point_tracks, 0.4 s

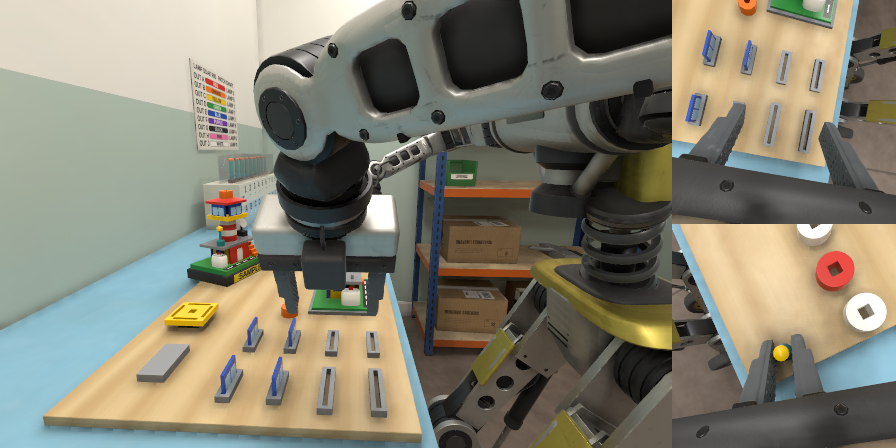R 68 57 864, -16 95 -28, -95 -7 30, 16. L -4 79 340, 3 74 67, 100 1 -6, 72. Base. Camera 274, 0 -98 -22
0: (367.0, 202.1, 0.898)
1: (367.7, 245.3, 0.859)
2: (354.5, 244.1, 0.870)
10: (325.3, 210.5, 0.259)
11: (375.7, 300.4, 0.338)
12: (286.9, 298.3, 0.343)
base: (0.000, 0.000, 0.000)

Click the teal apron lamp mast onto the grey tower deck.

0: (367.1, 201.0, 0.897)
1: (364.8, 243.9, 0.861)
2: (357.3, 243.2, 0.867)
10: (325.6, 210.5, 0.259)
11: (375.8, 300.4, 0.338)
12: (287.0, 298.2, 0.343)
